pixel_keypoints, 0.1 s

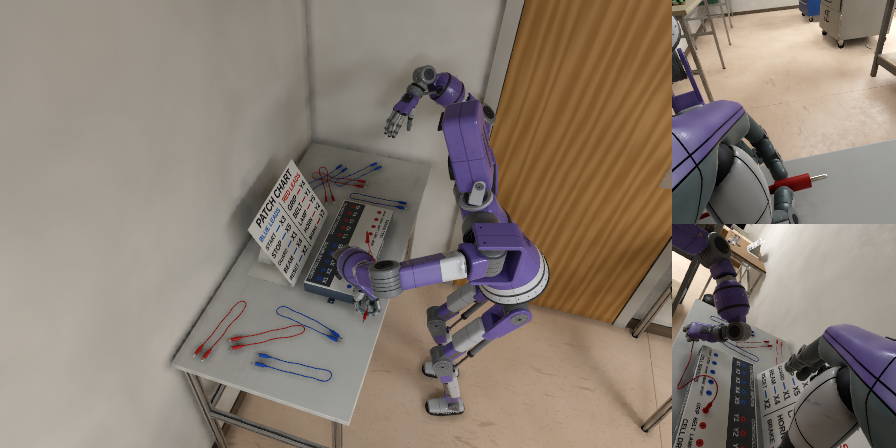R 244 -347 1841, -16 83 53, -61 34 -72, 96, tips 15 -12 123, 21 106 124, 4 106 125, -13 107 122. L 106 321 1719, -11 95 29, -97 -16 17, 1, tips 17 -35 106, 19 -56 108, 7 -45 65, -10 -43 57. Base. Camera 1466, -1 -71 -70

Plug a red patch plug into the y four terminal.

R571315500t500500500i500500500m500500500r500500500 L533572484528619487531620488t500497498i501503498m500500500r500500500 B500500500
